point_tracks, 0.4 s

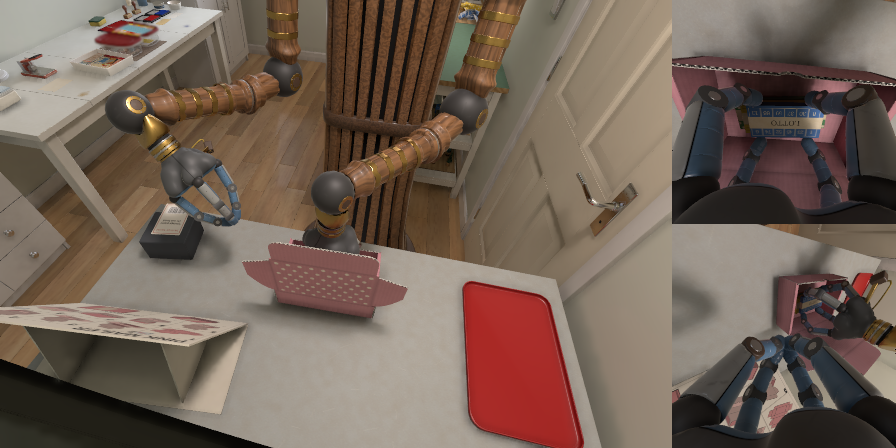R -246 -17 751, 55 71 43, 45 18 -88, 0, tips 0 -9 180, 8 1 179, -2 9 180, -10 -1 179. L -16 127 818, -3 66 75, 76 -47 45, 88, tips 0 53 178, 54 1 178, -1 -54 178, -55 -1 178. Base. Camera 751, 3 -66 -75
0: (191.5, 175.7, 0.700)
1: (229.1, 214.8, 0.760)
2: (230.5, 216.2, 0.743)
3: (0.000, -0.009, 0.180)
4: (0.008, 0.001, 0.179)
5: (-0.002, 0.009, 0.180)
6: (-0.010, -0.001, 0.179)
10: (329.7, 244.2, 0.728)
11: (344.5, 261.8, 0.842)
12: (311.9, 284.7, 0.794)
13: (0.000, 0.053, 0.178)
14: (0.054, 0.001, 0.178)
15: (-0.001, -0.054, 0.178)
16: (-0.055, -0.001, 0.178)
base: (0.000, 0.000, 0.000)

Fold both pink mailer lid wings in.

0: (191.5, 175.7, 0.700)
1: (229.2, 214.8, 0.760)
2: (230.5, 216.2, 0.743)
3: (0.000, 0.024, 0.156)
4: (-0.035, 0.000, 0.144)
5: (0.000, -0.035, 0.144)
6: (0.030, 0.000, 0.145)
10: (329.5, 244.1, 0.728)
11: (345.8, 260.7, 0.844)
12: (310.1, 285.7, 0.792)
13: (0.000, 0.059, 0.179)
14: (0.058, 0.000, 0.178)
15: (0.000, -0.058, 0.178)
16: (-0.060, 0.000, 0.178)
